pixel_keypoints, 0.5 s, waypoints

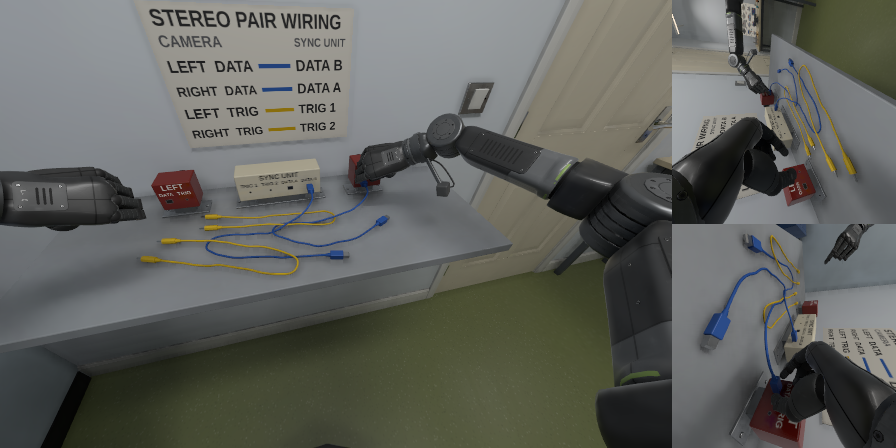R 80 -119 648, -27 13 95, -94 18 -29, 14, tips 15 27 124, 16 67 125, 6 43 73, -10 40 65, -22 39 59. L -349 -11 400, -19 8 98, -97 15 -20, 10, tips 15 -29 124, 15 -65 125, 6 -44 74, -10 -40 66, -22 -39 60. Base. Camera 396, 3 -76 -66

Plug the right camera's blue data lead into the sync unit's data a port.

R544403426541426442525425454t500499500i500500500m500500502r500500501l501500500 L221472497277490497301486499t500500500i499499501m500500500r500500500l500500500 B500500500
